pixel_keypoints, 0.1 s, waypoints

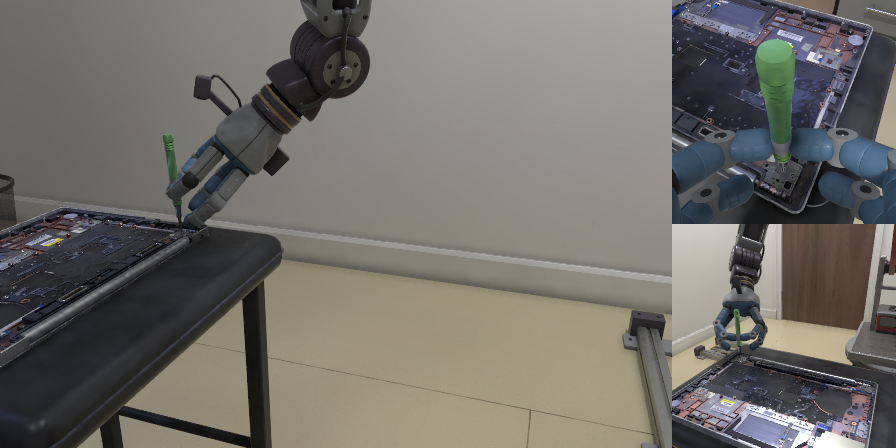R -189 -25 742, -72 67 15, -12 -34 93, 6, tips 18 -12 130, 18 10 130, -18 31 140, -18 -29 139. Camera 751, 0 -94 -34

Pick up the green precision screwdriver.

R410361495345473503347466495t500506497i500490495m500499500r500500500
